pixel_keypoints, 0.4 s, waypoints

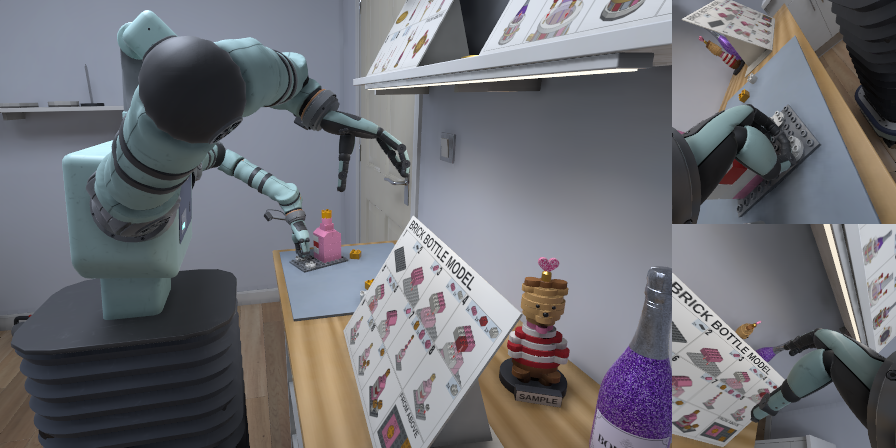R 56 -71 649, 23 97 5, 97 -22 -14, 81, tips 13 -10 103, 18 89 104, 3 89 105. L -108 107 1315, 1 96 29, -54 -24 81, 0, tips 14 -35 90, 16 -41 91, 5 -38 53. Base. Camera 504, -2 -96 -29

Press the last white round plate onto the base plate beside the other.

R518317500t500500500 L463499503t505478483i505519483m500500500
